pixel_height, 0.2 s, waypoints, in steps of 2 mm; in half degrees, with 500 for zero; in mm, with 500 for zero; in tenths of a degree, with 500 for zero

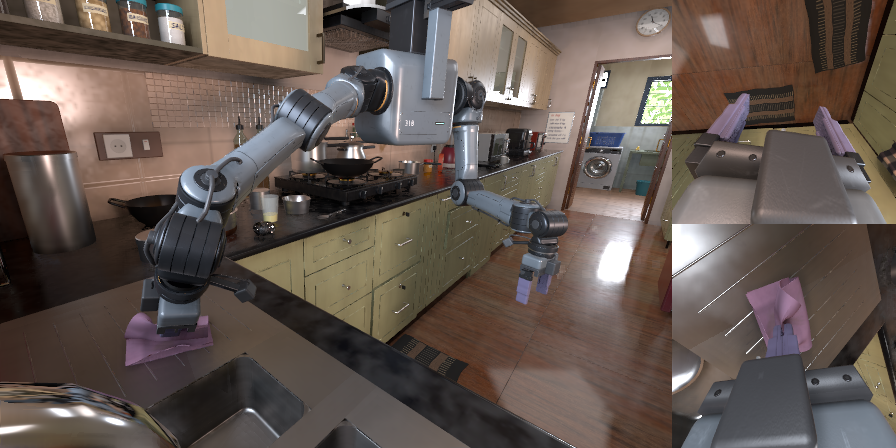R -265 317 441, -43 83 37, -29 -51 81, 3. L 563 458 804, 0 100 0, -85 0 -52, 94. Base. Camera 1260, 0 30 95, 100 -1 0

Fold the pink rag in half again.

R170326471500500500497 L531296396 B500500500
